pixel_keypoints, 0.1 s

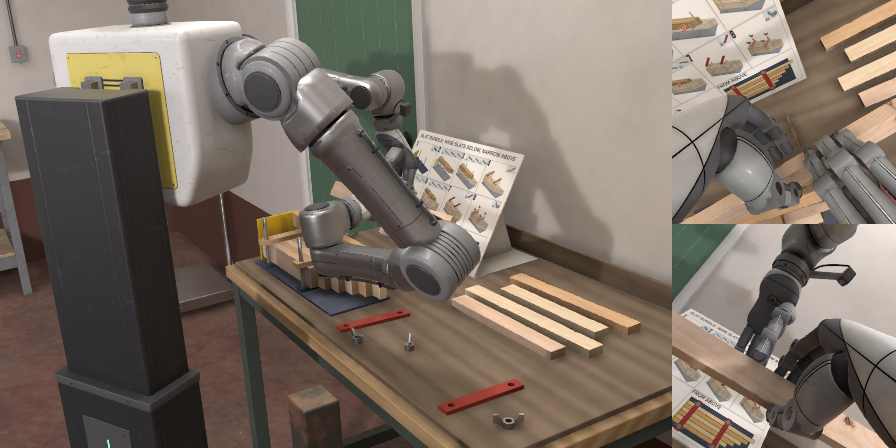R 128 -38 1706, 62 32 72, 39 -92 7, 30, tips 15 26 134, 25 72 135, 6 73 135, -11 72 132. L 116 -63 1746, -35 93 -13, -69 -35 -63, 33, tips 15 -26 134, 25 -75 135, 7 -76 135, -11 -76 131. Base. Camera 716, -8 -95 -31

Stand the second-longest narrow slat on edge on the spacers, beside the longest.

R525443500554483500561461500t501533488i498482494m499491497r500493498 L570384499545453503556463497t501491500i500511500m500511500r500510500 B500500500
